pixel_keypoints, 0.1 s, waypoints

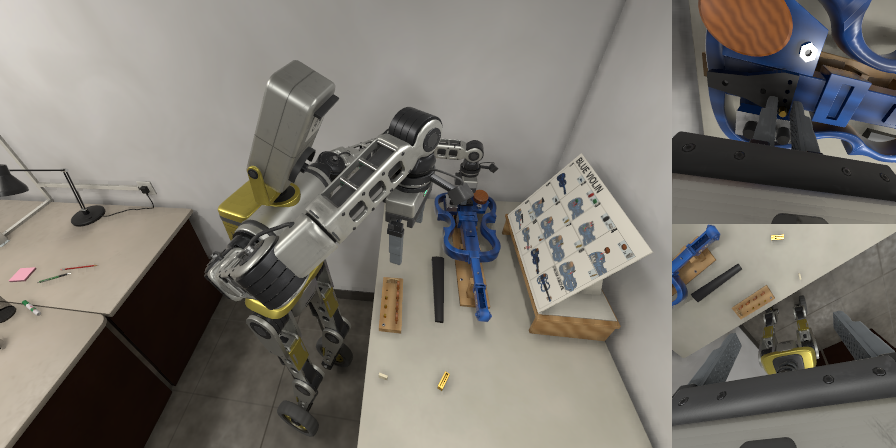R 134 22 618, 9 75 66, -47 62 -63, 110. L 490 -94 1269, 8 74 66, -18 66 -73, 16. Base. Camera 931, -9 -75 -66

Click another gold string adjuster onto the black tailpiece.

R574437500580485500558551500 L631417490627462490626453490 B500500500
